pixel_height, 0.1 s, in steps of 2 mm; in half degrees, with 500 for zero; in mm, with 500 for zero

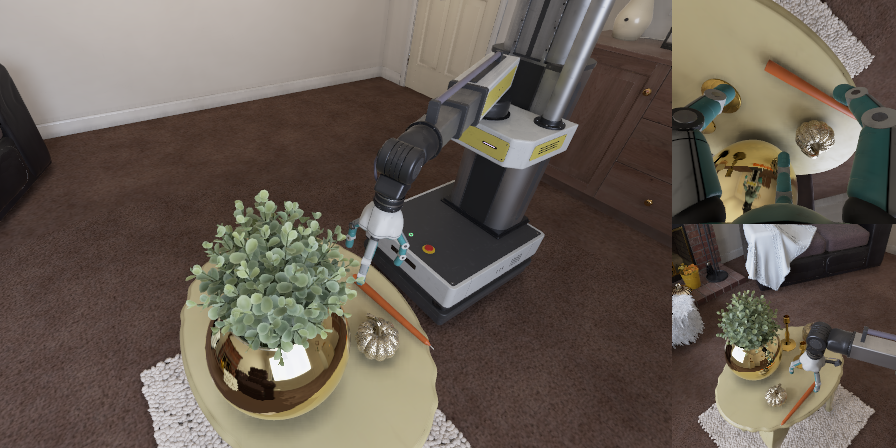R 102 579 580, -13 99 -6, 63 4 -77, 120, tips 0 -68 147, 59 34 147, -59 34 147. Camera 1198, 3 64 77, 100 -5 0

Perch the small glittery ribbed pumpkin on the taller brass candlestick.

R375277309498496497501t500500500i500500500m500500500
